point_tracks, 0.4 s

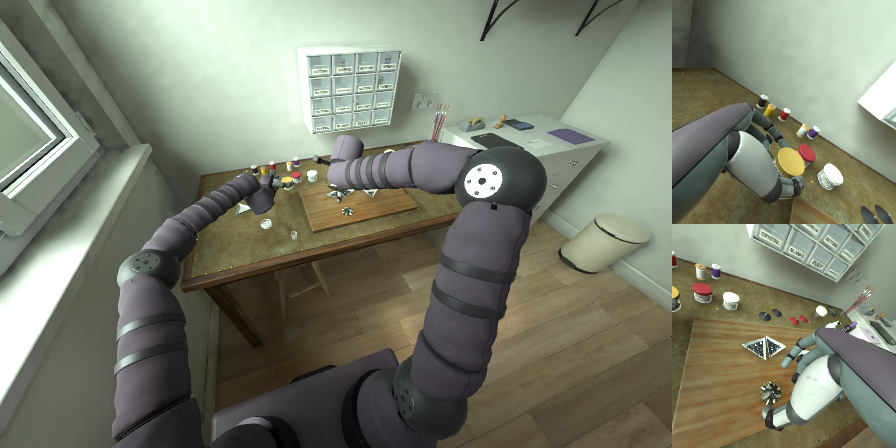R 26 -114 826, -11 68 73, 32 -67 67, 40, tips 15 3 140, 15 81 140, 6 35 79, -9 32 70, -22 32 62. L -214 -186 958, 54 -23 81, 80 43 -41, 26, tips 15 -10 139, 15 -66 140, 7 -37 66, -9 -36 57, -22 -35 52. Camera 628, 0 -70 -71
0: (346.8, 163.9, 0.739)
1: (339.5, 197.0, 0.806)
2: (344.3, 187.7, 0.847)
3: (0.015, 0.003, 0.140)
4: (0.015, 0.081, 0.140)
5: (0.006, 0.035, 0.079)
6: (-0.009, 0.032, 0.070)
7: (-0.022, 0.032, 0.062)
10: (262.4, 181.8, 0.860)
11: (288.8, 181.4, 0.948)
12: (281.2, 177.6, 0.967)
13: (0.015, -0.010, 0.139)
14: (0.015, -0.066, 0.140)
15: (0.007, -0.037, 0.066)
16: (-0.009, -0.036, 0.057)
17: (-0.022, -0.035, 0.052)

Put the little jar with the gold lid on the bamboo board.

0: (335.9, 158.9, 0.728)
1: (329.7, 193.0, 0.795)
2: (337.7, 184.0, 0.834)
3: (0.015, 0.002, 0.140)
4: (0.015, 0.083, 0.140)
5: (0.006, 0.035, 0.080)
6: (-0.009, 0.032, 0.071)
10: (271.9, 192.8, 0.813)
11: (302.0, 195.5, 0.882)
12: (298.5, 191.6, 0.900)
13: (0.016, -0.027, 0.137)
14: (0.017, -0.050, 0.135)
17: (-0.022, -0.034, 0.052)
